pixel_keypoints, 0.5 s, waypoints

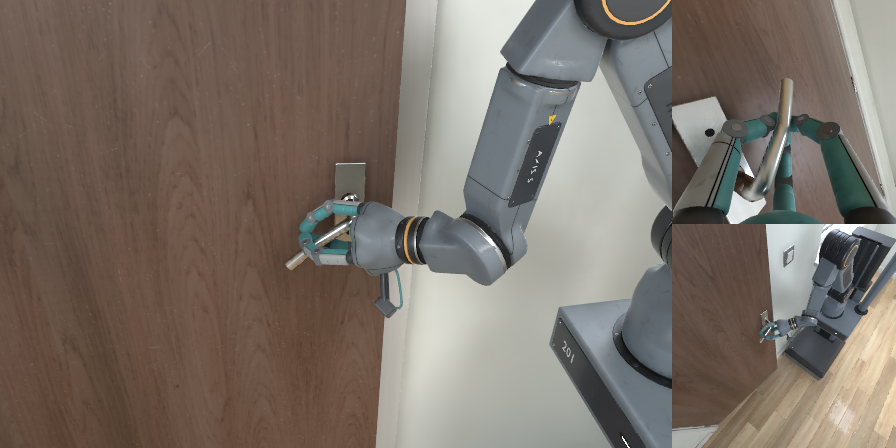R -35 18 924, -82 -2 57, -52 -39 -76, 3, tips 0 -11 147, 4 4 145, -10 5 147. Camera 1532, 1 -82 -57

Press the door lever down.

R542625368465613384453603378t500503499i510493505m501500500
